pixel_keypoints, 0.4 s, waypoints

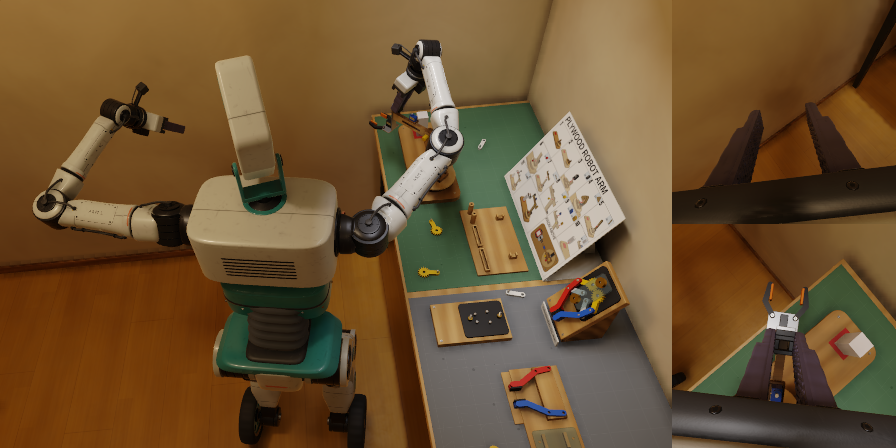R 196 -372 1784, -22 39 90, 69 -59 42, 20. L -506 -302 1764, 33 -1 95, 90 30 -31, 50. Base. Camera 1407, -5 -63 -77

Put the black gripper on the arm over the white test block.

R573294507559330509563326504 L313345500346358500328350500 B500500500
